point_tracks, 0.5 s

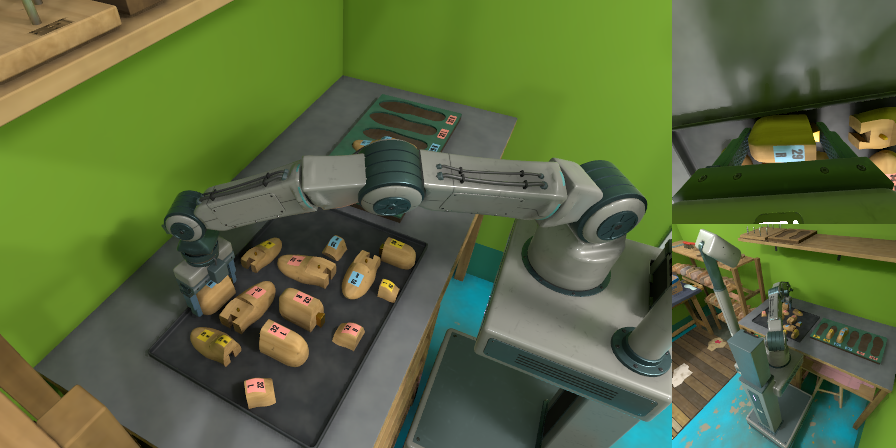R -252 143 958, 0 70 71, 55 -60 59, 91. Base. Camera 802, 0 -71 -71
0: (201.4, 254.1, 0.873)
1: (194.0, 310.9, 0.926)
2: (231.5, 274.4, 0.990)
base: (0.000, 0.000, 0.000)

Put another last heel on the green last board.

0: (202.1, 241.0, 0.856)
1: (195.6, 299.2, 0.910)
2: (231.9, 263.5, 0.974)
